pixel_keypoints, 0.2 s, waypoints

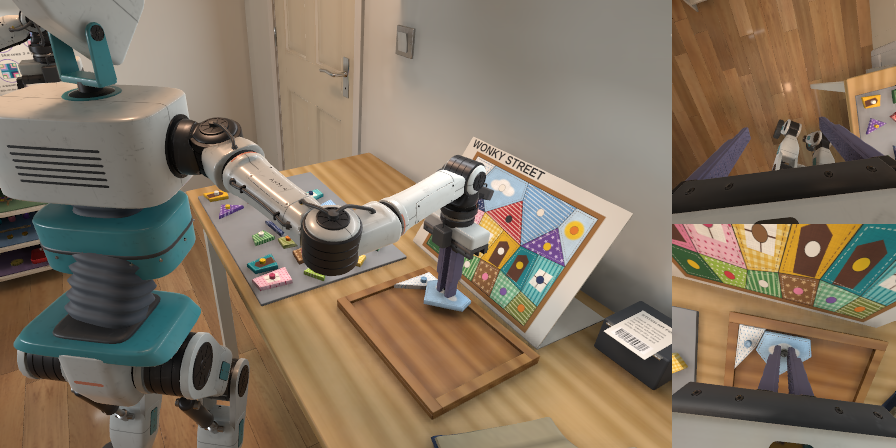R 230 133 971, 0 86 52, 52 44 -73, 13. L -686 -252 1202, 0 85 52, 93 -19 32, 128. Base. Camera 1451, 0 -86 -52

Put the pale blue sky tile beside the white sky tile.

R616525503604590500613601505 L221283500 B500500500
